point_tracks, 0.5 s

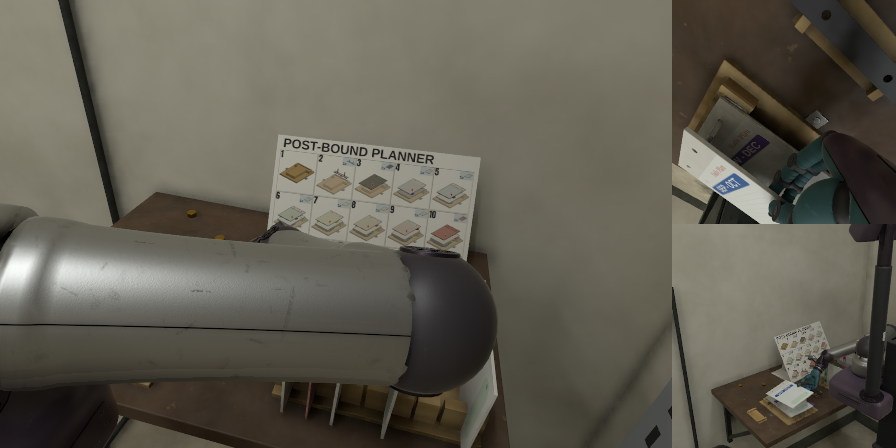R -280 106 717, -98 -13 14, -4 87 49, 0, tips 15 39 124, 23 54 125, 6 53 125, -10 43 56, -22 42 51. Base. Camera 592, 7 -84 -53
0: (236.6, 296.6, 0.700)
1: (168.2, 281.0, 0.712)
2: (169.9, 290.5, 0.722)
3: (0.015, 0.039, 0.124)
4: (0.023, 0.054, 0.125)
5: (0.006, 0.053, 0.125)
6: (-0.010, 0.043, 0.056)
7: (-0.022, 0.042, 0.051)
base: (0.000, 0.000, 0.000)

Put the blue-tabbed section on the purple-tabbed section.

0: (233.1, 303.3, 0.701)
1: (166.2, 284.7, 0.715)
2: (167.9, 293.8, 0.725)
3: (0.016, 0.063, 0.114)
4: (0.021, 0.044, 0.121)
5: (0.005, 0.042, 0.119)
6: (-0.011, 0.043, 0.056)
7: (-0.021, 0.041, 0.052)
